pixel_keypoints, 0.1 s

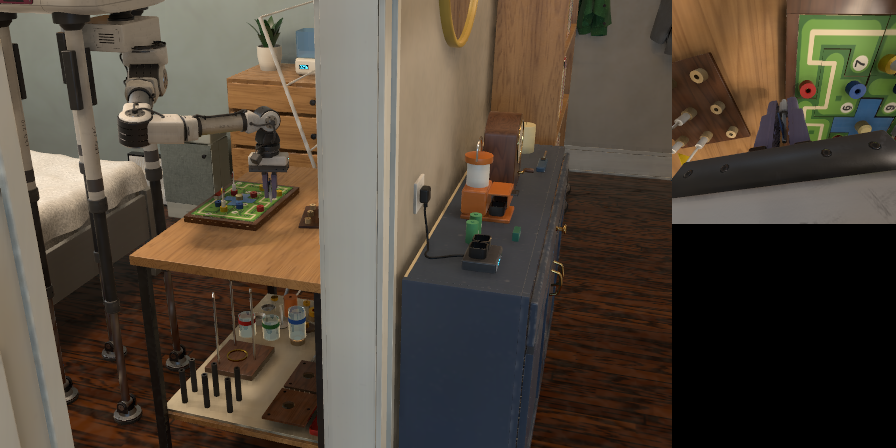R -192 -90 2220, 2 93 38, -99 -2 10, 11. Base. Camera 820, -1 -92 -38

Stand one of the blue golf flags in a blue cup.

R421393507426451508419451507
